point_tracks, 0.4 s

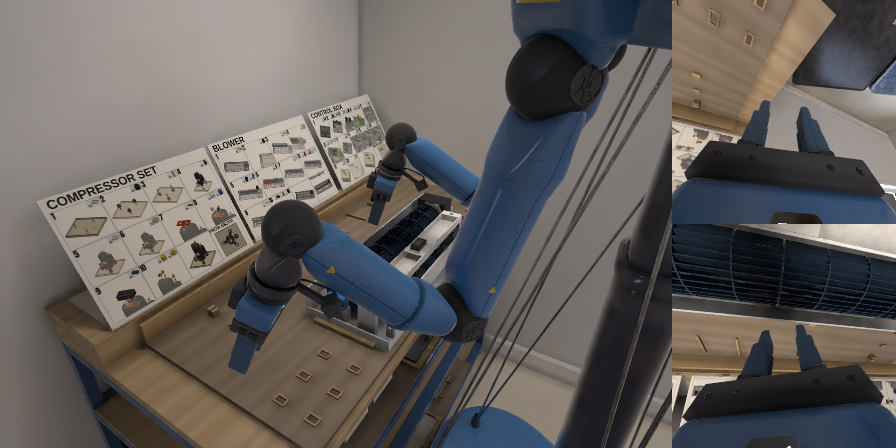R 106 -21 1120, -23 83 50, -26 44 -86, 34. L -133 190 620, -35 82 46, -23 40 -89, 39. Base. Camera 666, -2 -89 -46
0: (387.5, 175.4, 1.060)
1: (376.2, 211.0, 1.143)
2: (372.6, 219.6, 1.097)
10: (268.0, 290.7, 0.565)
11: (237.1, 364.8, 0.593)
12: (253.9, 338.0, 0.646)
base: (0.000, 0.000, 0.000)

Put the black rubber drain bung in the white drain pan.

0: (386.5, 165.6, 1.141)
1: (378.1, 198.8, 1.228)
2: (371.5, 205.8, 1.186)
10: (267.8, 290.8, 0.565)
11: (237.0, 364.8, 0.593)
12: (253.8, 338.1, 0.646)
